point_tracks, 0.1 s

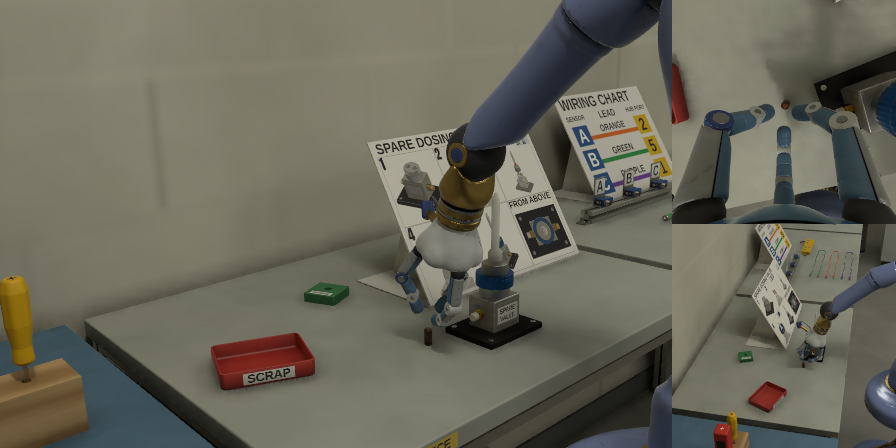R 139 123 1028, -15 86 49, 95 26 -16, 23, tips 0 -21 145, 16 9 145, -16 9 144. Camera 443, -4 -97 -25
0: (451.2, 237.9, 0.969)
1: (417.5, 304.5, 1.032)
2: (446.4, 312.7, 1.025)
3: (0.000, -0.021, 0.145)
4: (0.016, 0.009, 0.145)
5: (-0.016, 0.009, 0.144)

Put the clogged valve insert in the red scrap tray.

0: (451.1, 238.7, 0.970)
1: (415.0, 304.6, 1.033)
2: (449.0, 314.2, 1.025)
3: (0.000, -0.023, 0.147)
4: (0.019, 0.011, 0.147)
5: (-0.020, 0.011, 0.146)
